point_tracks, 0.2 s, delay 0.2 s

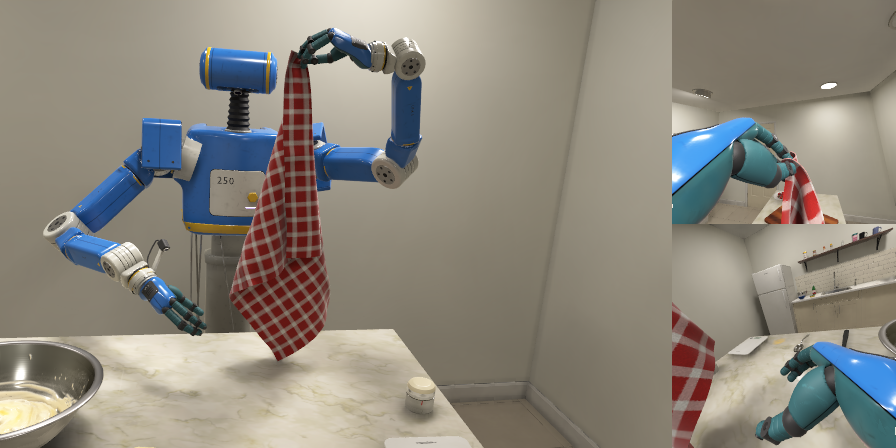R -304 210 1260, 74 57 35, 25 25 -94, 70, tips 15 4 125, 21 89 125, 4 90 125. L -65 -354 1235, -89 37 28, 44 49 75, 0, tips 18 -48 123, 21 -61 124, 3 -48 126. Base. Camera 672, 8 -97 -23
0: (151.3, 289.2, 1.218)
1: (197.2, 309.9, 1.302)
2: (198.2, 326.3, 1.218)
3: (0.015, 0.004, 0.125)
4: (0.021, 0.089, 0.125)
5: (0.004, 0.090, 0.125)
10: (354.5, 34.5, 1.201)
11: (307.2, 63.2, 1.242)
12: (302.8, 56.7, 1.227)
13: (0.018, -0.048, 0.123)
14: (0.021, -0.061, 0.124)
15: (0.003, -0.048, 0.126)
base: (0.000, 0.000, 0.000)

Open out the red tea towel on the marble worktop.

0: (151.3, 289.2, 1.218)
1: (197.3, 309.9, 1.302)
2: (198.3, 326.3, 1.218)
10: (354.5, 34.4, 1.201)
11: (307.2, 63.1, 1.242)
12: (302.8, 56.6, 1.227)
13: (0.020, -0.075, 0.106)
14: (0.020, -0.044, 0.117)
15: (0.005, -0.035, 0.118)
